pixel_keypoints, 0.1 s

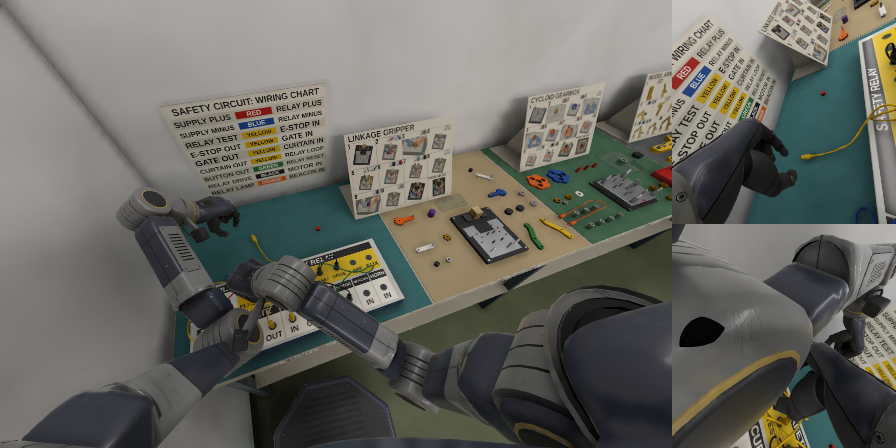R -195 168 573, -6 53 85, -89 -41 19, 24, tips 15 27 125, 24 67 126, 6 67 126, -10 40 66, -22 40 58. L -302 12 693, -4 54 84, -55 70 -47, 12, tips 15 -28 125, 15 -66 126, 6 -44 74, -10 -40 66, -22 -39 60. Base. Head -11 52. Camera 708, 0 -62 -78

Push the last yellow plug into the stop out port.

R414550535430589525418575527t500500500i499500500m500501500r500500500l500499501 L386460533396501534402493526t500500500i500501500m500500500r500500500l500500500 B500500500 E500500
